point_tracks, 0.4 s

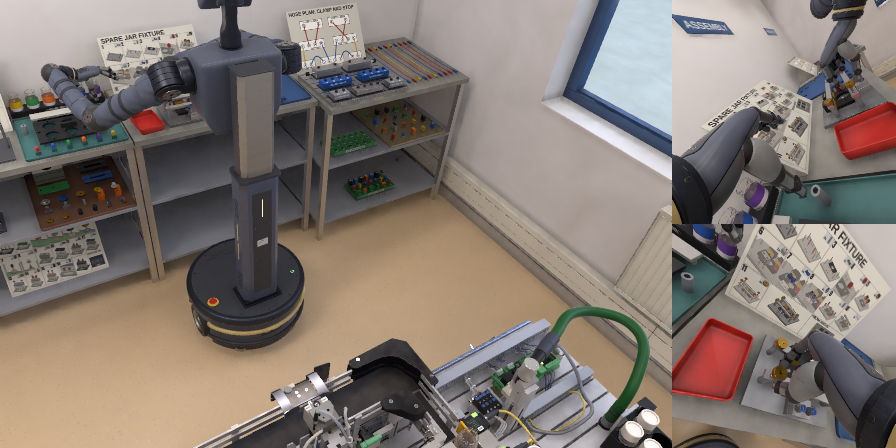R -696 -516 2259, -7 75 65, -40 -62 67, 11, tips 15 29 124, 15 65 125, 7 45 63, -10 43 56, -22 42 51. L -938 -554 2217, 26 42 87, -60 78 -20, 96, tips 15 12 123, 21 -106 124, 4 -106 125, -13 -107 122, -28 -104 102. Base. Camera 1247, 8 -75 -65
0: (163.4, 71.7, 2.181)
1: (168.0, 100.4, 2.249)
2: (166.6, 97.0, 2.269)
3: (0.015, 0.029, 0.124)
4: (0.015, 0.065, 0.125)
5: (0.007, 0.045, 0.063)
6: (-0.010, 0.043, 0.056)
7: (-0.022, 0.042, 0.051)
10: (85.4, 67.3, 2.113)
11: (94.9, 97.4, 2.206)
12: (114.4, 76.7, 2.229)
13: (0.015, 0.012, 0.123)
14: (0.021, -0.106, 0.124)
15: (0.004, -0.106, 0.125)
16: (-0.013, -0.107, 0.122)
17: (-0.028, -0.104, 0.102)
base: (0.000, 0.000, 0.000)

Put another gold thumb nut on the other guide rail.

0: (163.4, 71.8, 2.182)
1: (167.7, 99.9, 2.254)
2: (166.8, 97.6, 2.267)
3: (0.016, 0.038, 0.122)
4: (0.016, 0.057, 0.123)
6: (-0.011, 0.043, 0.056)
7: (-0.021, 0.042, 0.051)
10: (85.3, 67.1, 2.112)
11: (94.8, 97.2, 2.205)
12: (114.3, 76.6, 2.228)
